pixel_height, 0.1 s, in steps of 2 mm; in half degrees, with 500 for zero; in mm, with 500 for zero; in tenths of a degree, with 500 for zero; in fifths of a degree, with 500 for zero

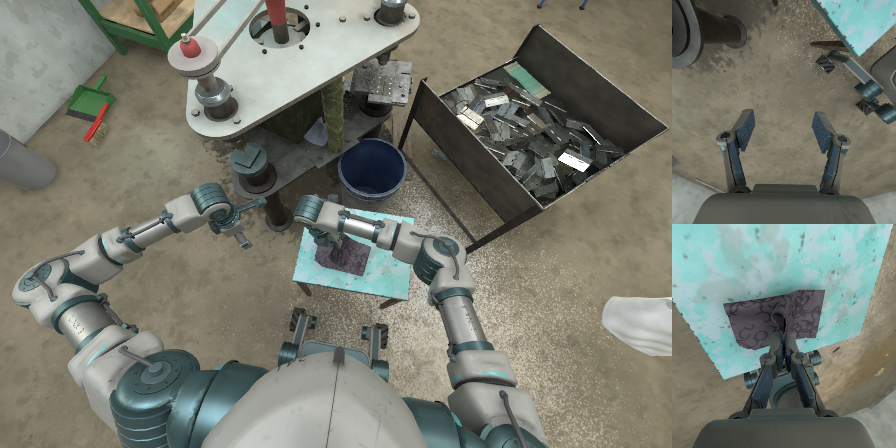R 4 838 256, 30 95 -8, 92 -31 -23, 2. L -275 776 266, 0 100 0, 48 0 -88, 74. Base. Head 10 69. Camera 1424, 0 93 36, 100 0 0

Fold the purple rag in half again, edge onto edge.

R334242294500500499498 L241233324 B500500500
